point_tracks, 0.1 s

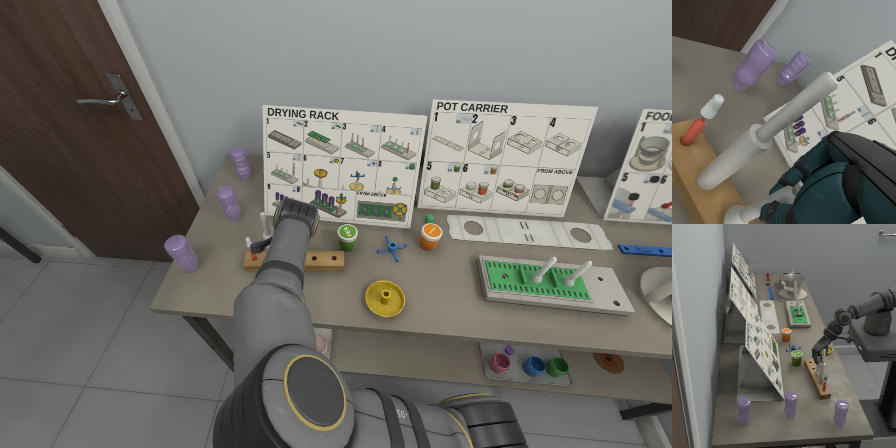R -105 38 719, 0 64 77, -26 -74 62, 0, tips 13 30 104, 14 48 105, 5 38 53. Base. Head 5 50. Camera 679, 0 -64 -77
0: (283.2, 203.8, 0.628)
1: (290.5, 242.7, 0.713)
2: (289.0, 236.0, 0.726)
3: (0.013, 0.030, 0.104)
4: (0.014, 0.048, 0.105)
5: (0.005, 0.038, 0.053)
base: (0.000, 0.000, 0.000)
head: (0.087, 0.873)

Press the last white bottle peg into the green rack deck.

0: (282.3, 199.2, 0.617)
1: (289.8, 239.3, 0.703)
2: (288.4, 232.6, 0.715)
3: (0.017, 0.058, 0.089)
4: (0.019, 0.019, 0.088)
5: (0.005, 0.038, 0.052)
base: (0.000, 0.000, 0.001)
head: (0.087, 0.874)
